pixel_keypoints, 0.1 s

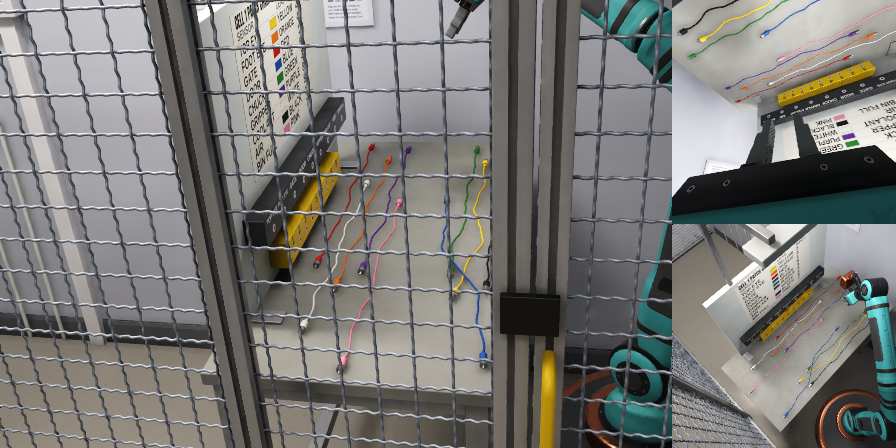R 256 -422 1739, -39 70 60, -40 46 -79, 27. Camera 901, -9 -88 -47

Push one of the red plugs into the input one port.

R635143468600199468595207467
